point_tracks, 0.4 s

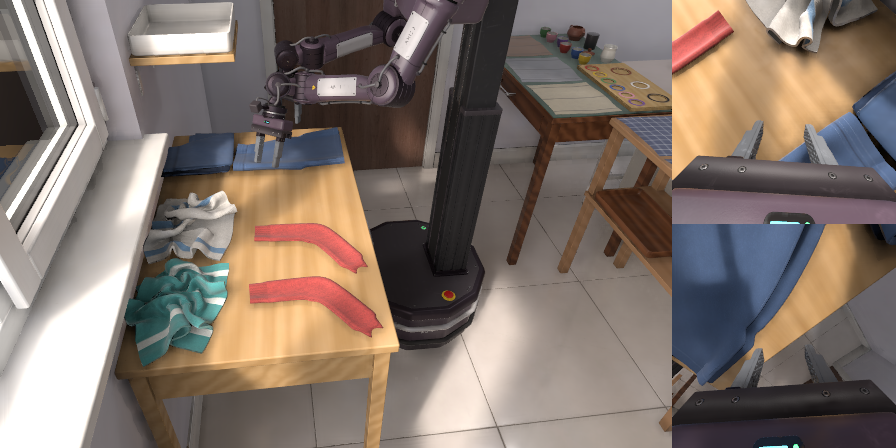R -152 -347 1613, -3 70 71, -89 -34 29, 55. L -194 -178 1408, -18 96 23, -82 -28 50, 55. Base. Camera 1577, 0 -77 -64
0: (286.5, 81.5, 1.528)
1: (298.0, 118.5, 1.602)
2: (277.7, 112.1, 1.624)
10: (272.5, 116.8, 1.381)
11: (256.0, 156.9, 1.427)
12: (276.0, 162.6, 1.389)
base: (0.000, 0.000, 0.000)

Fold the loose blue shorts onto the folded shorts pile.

0: (287.2, 81.9, 1.524)
1: (299.7, 119.2, 1.596)
2: (277.2, 113.3, 1.617)
10: (278.8, 116.2, 1.379)
11: (262.0, 154.1, 1.440)
12: (277.3, 162.3, 1.387)
